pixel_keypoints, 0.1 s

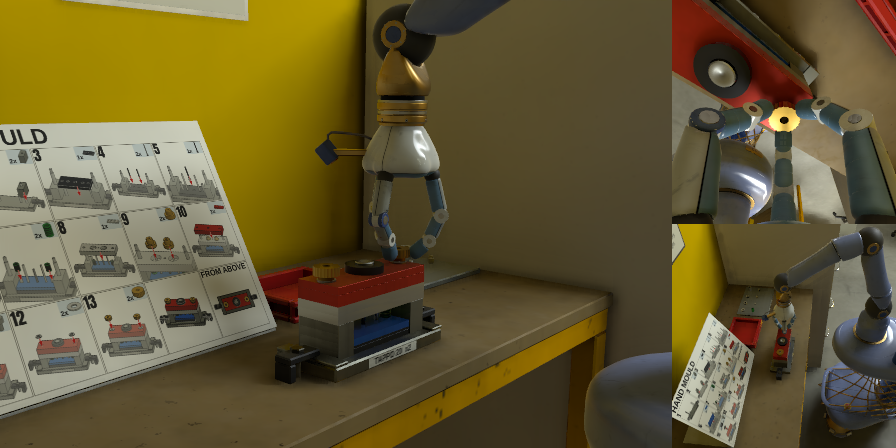R 77 28 929, -1 98 18, 53 -14 83, 25, tips 0 -20 146, 17 11 146, -18 9 146. Base. Camera 295, 1 -99 -16

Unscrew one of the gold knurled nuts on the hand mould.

R564386501560535504561528496t500509497i488492494m513495494 B500500500
